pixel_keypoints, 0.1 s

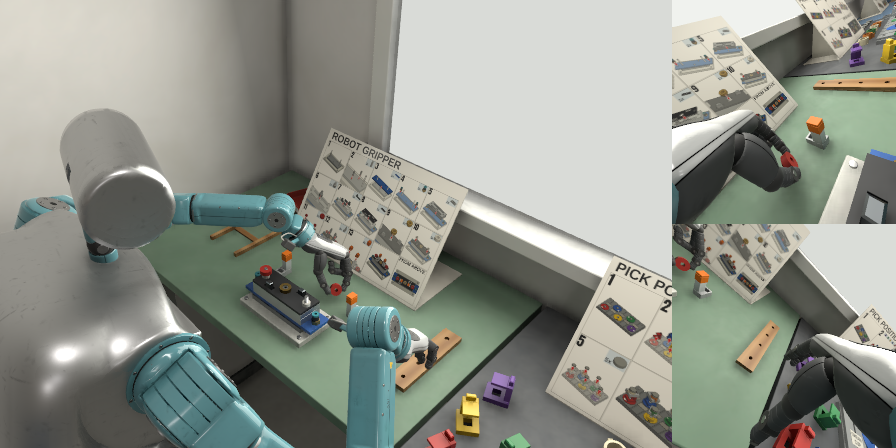R 121 275 1126, -3 82 57, 75 -36 56, 96, tips 15 -12 123, 21 106 124, 4 106 125. L 0 146 1432, 11 95 28, -96 17 -21, 11, tips 15 -28 124, 15 -64 125, 6 -45 62. Base. Camera 970, 3 -82 -57

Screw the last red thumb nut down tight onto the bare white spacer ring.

R571652500 L490516514495592505503589505t501487496i502513496m500500500 B500500500
